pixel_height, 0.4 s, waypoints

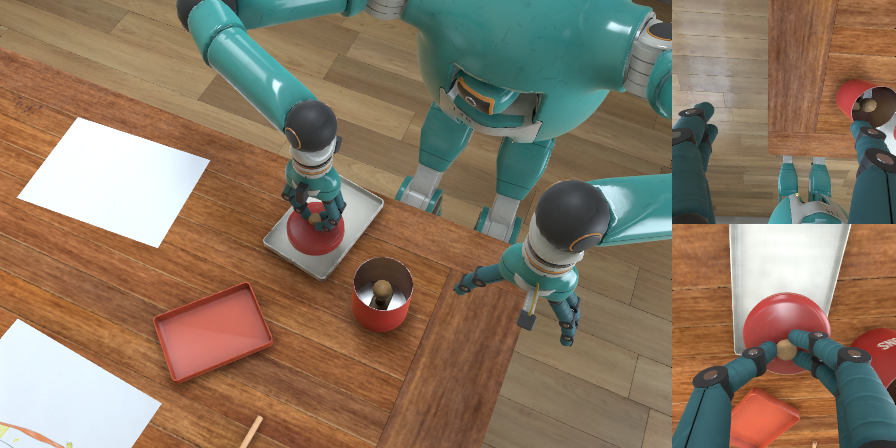R -24 949 590, 0 100 0, 91 0 -42, 11, tips 0 -15 146, 12 12 147, -12 16 146. L 249 807 359, 0 100 0, -91 0 42, 126, tips 0 75 145, 12 -74 147, -12 -74 147. Camera 1042, 1 86 52, 100 -1 0

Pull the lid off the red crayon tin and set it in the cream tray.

R312224052500500500489t500509497i500492497m500494498 L515308235
